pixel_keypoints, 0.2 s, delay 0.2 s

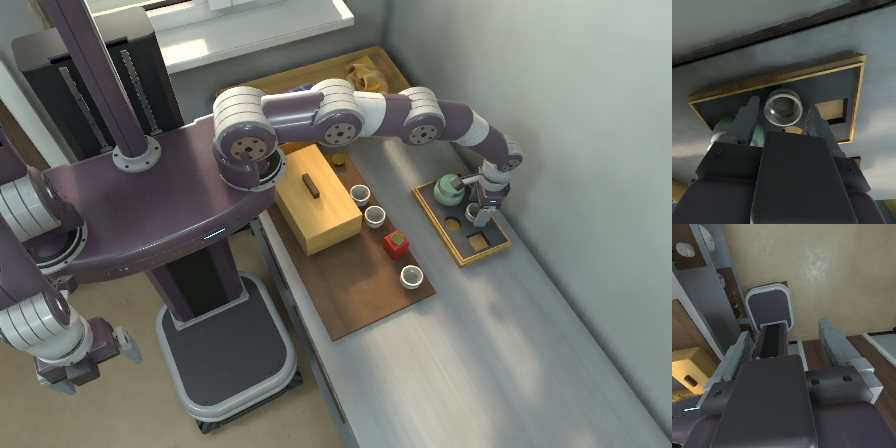R -368 228 784, -3 53 85, -88 38 -27, 94. L 365 -37 1282, -3 53 85, 0 85 -53, 68. Base. Camera 1107, 3 -53 -85

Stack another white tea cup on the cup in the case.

R235677500303690500230739500 L655406442644474446639430448 B500500500
